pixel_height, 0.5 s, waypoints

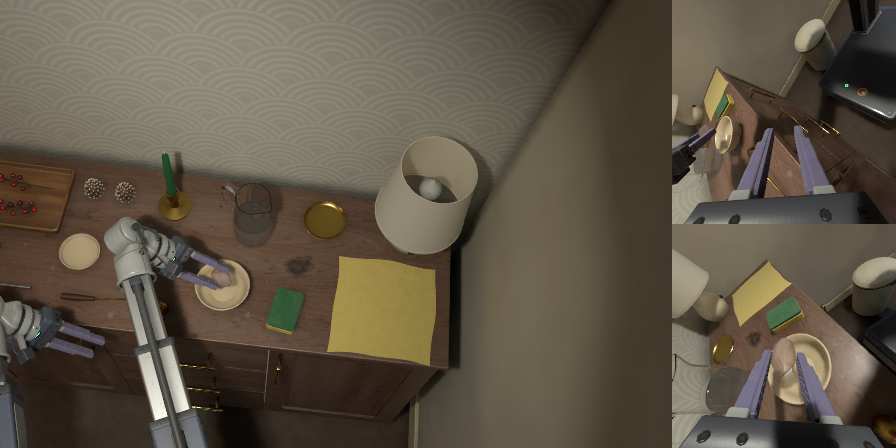R -100 1493 599, 75 66 -6, -52 52 -68, 35. L -344 1500 435, 72 69 -6, -61 59 -52, 29. Camera 1599, 10 89 44, 99 -11 0

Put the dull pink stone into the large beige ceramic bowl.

R219279083501500516490 L092345099
